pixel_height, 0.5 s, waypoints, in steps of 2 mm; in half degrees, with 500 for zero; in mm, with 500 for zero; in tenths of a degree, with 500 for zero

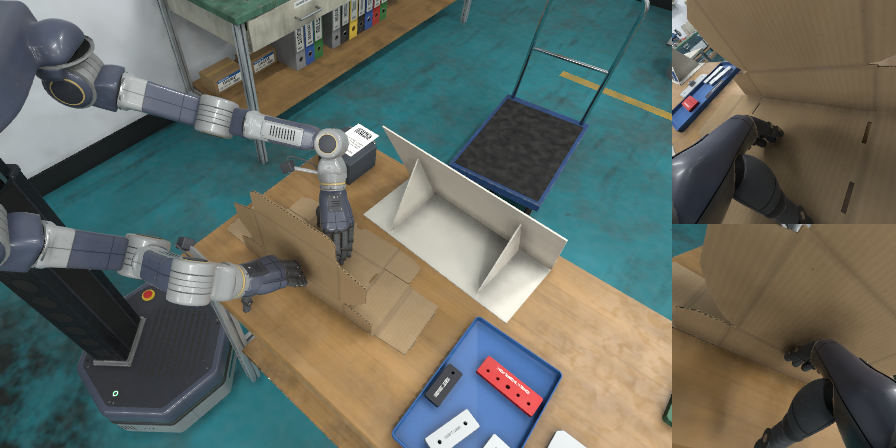R -137 780 437, 7 100 5, 77 -8 64, 96, tips 15 -12 123, 21 106 124, 4 106 125, -13 107 122, -28 104 102. L -30 842 600, -14 99 -7, -22 4 98, 96, tips 15 13 123, 21 -106 124, 4 -106 125, -13 -107 122, -28 -104 102. Base. Camera 1708, 0 79 61, 100 0 0

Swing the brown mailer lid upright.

R266283476501499500500t500500500i500500500m500503500r500500500 L320246429499501509500t500499500m500503502 B500500500
